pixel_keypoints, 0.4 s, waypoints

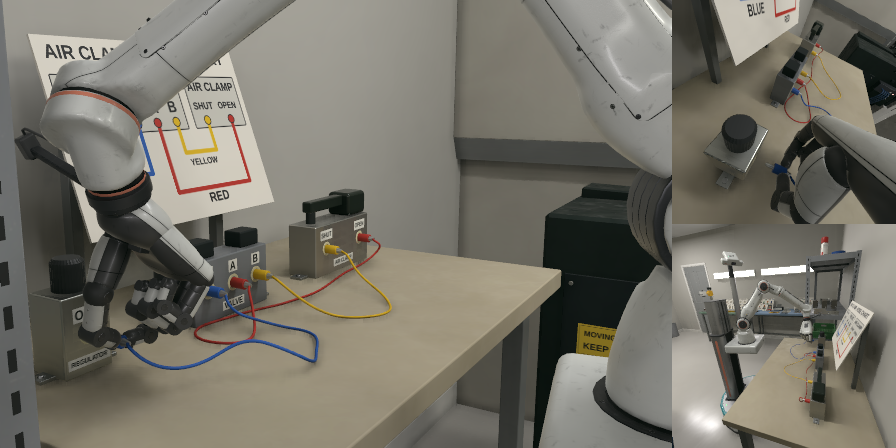R -248 147 821, -28 96 7, 53 10 84, 1, tips 24 50 154, 27 80 156, 9 64 89, -14 61 79, -31 60 72. Base. Camera 338, 0 -98 -19

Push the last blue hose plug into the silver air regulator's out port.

R308538508277686509288686504t503516492i502485491m500499500r499500500l501500500 B500500500
